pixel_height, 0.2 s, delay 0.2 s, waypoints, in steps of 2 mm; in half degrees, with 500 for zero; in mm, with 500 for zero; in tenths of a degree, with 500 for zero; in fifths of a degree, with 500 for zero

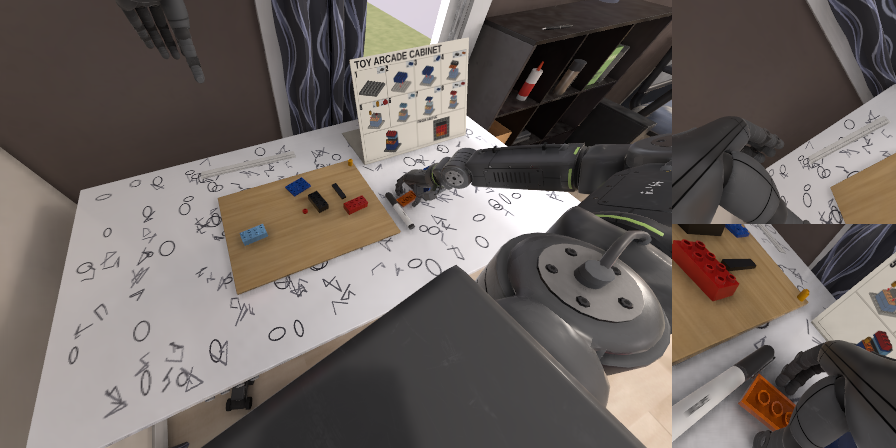R 212 555 490, 0 100 0, -60 0 80, 44, tips 13 11 105, 20 67 105, 5 67 105, -8 34 56, -18 33 50. L -213 157 398, 0 100 0, 55 0 -84, 81, tips 13 10 103, 18 -89 104, 3 -90 105, -11 -90 102, -24 -88 86. Base. Head -33 55. Camera 1277, 0 82 58, 100 0 0

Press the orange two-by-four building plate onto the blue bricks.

R406196361500500501478t499505500i500491500m500492500r500500500l501500501 L188061560
